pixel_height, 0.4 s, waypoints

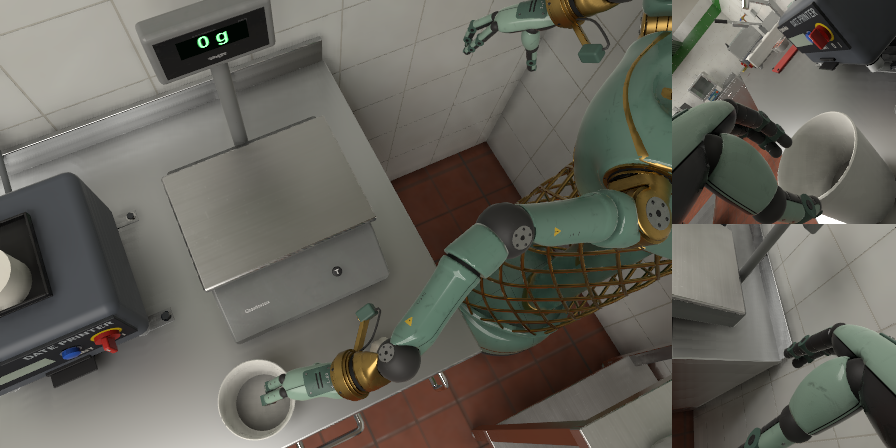R 262 682 536, 0 100 0, -94 0 35, 81, tips 13 -10 103, 18 89 104, 3 90 105. L -50 842 62, -27 96 -7, 93 27 25, 48, tips 12 -9 104, 18 -70 105, 4 -70 105. Camera 990, 2 93 36, 100 -2 0

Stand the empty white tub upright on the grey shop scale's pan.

R499055307 L290388136500500500487t500494500i500505500m500510500
